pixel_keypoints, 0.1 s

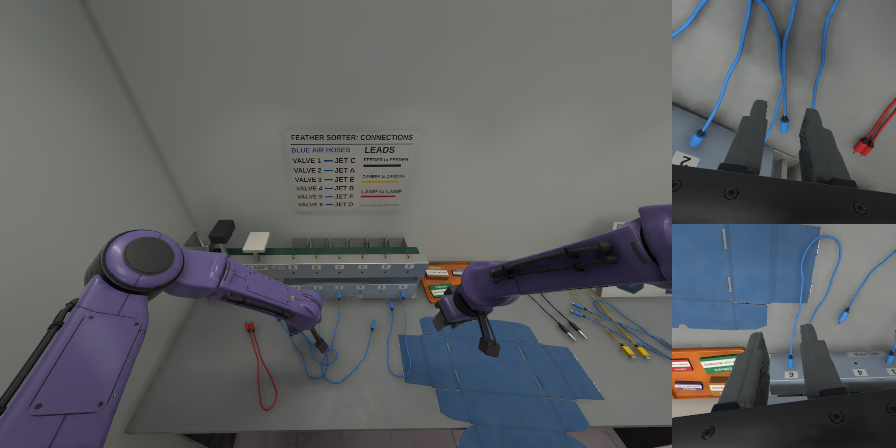R 275 248 563, -3 67 74, -98 11 -15, 30. L -108 324 712, -15 57 81, -88 29 -37, 31. Base. Head 0 38. Camera 785, 0 -79 -62

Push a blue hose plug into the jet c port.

R630616500 L462631522455648521466639517 B500500500 E500500
